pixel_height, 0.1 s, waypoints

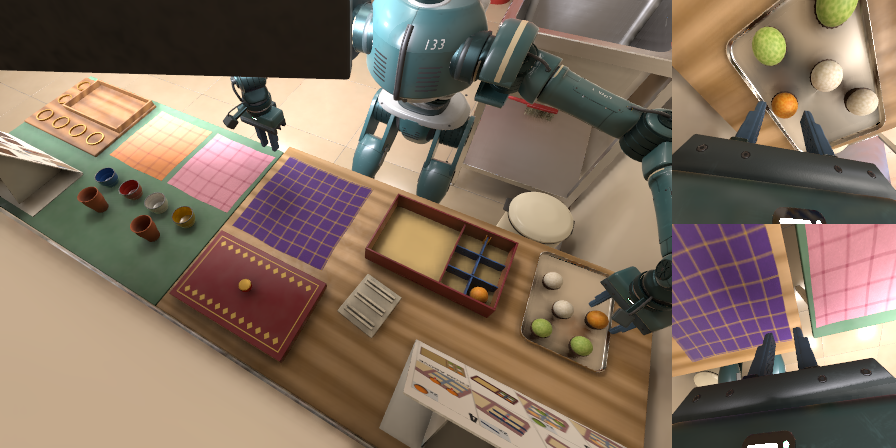R -214 664 683, 0 100 0, -86 0 51, 26. L 534 732 216, 1 100 0, -32 0 95, 50. Base. Camera 785, -4 85 53, 100 5 0

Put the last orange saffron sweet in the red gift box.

R269143121500500500500 L600317036500500500500 B500500500
